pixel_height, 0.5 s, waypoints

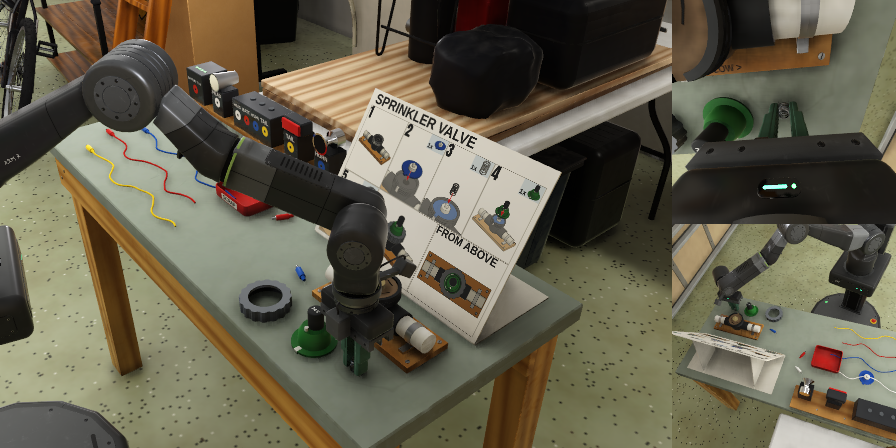R 30 753 767, 0 100 0, 63 0 -78, 15. Camera 770, 0 55 84, 100 0 0

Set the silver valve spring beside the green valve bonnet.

R355362014500500500515
